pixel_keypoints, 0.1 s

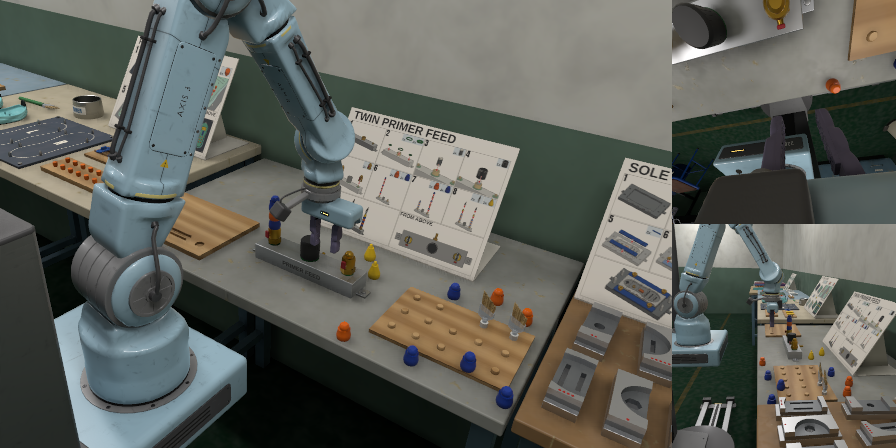R -33 27 1020, -7 88 48, 83 32 -45, 32. Base. Camera 662, 7 -88 -47

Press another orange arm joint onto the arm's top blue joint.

R496451470480536472504550471 B500500500
